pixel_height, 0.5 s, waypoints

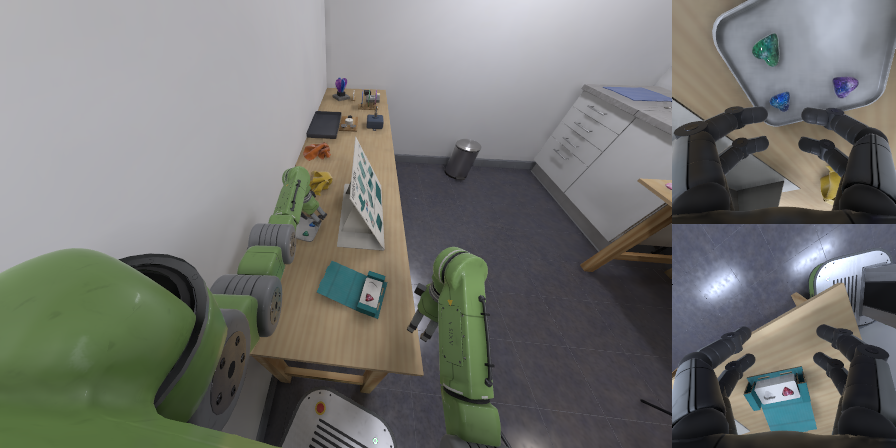R 245 640 233, 0 100 0, -57 0 -82, 72, tips 18 -44 146, 18 44 146, -18 44 147, -18 -44 147. L -99 704 681, 15 97 19, -79 0 61, 33, tips 18 25 131, 18 -24 130, -18 -24 130, -18 24 131. Base. Head 24 47. Camera 736, 0 74 68, 100 0 0

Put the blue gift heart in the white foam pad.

R422316097500500500501t500499500i500500500m500501500r500500500 L314221007500498500500t500500500i500500500m500500500r500499500 B500500500
